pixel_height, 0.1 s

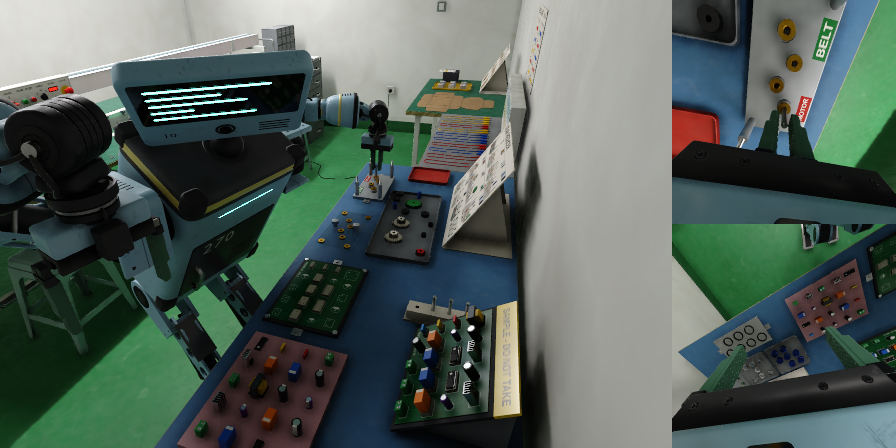R -280 337 406, 0 100 0, 58 0 81, 110. L 140 614 1468, 0 100 0, -94 0 35, 15. Base. Camera 682, -1 51 86, 100 2 0

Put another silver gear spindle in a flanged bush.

R120294345 L376163077 B500500500
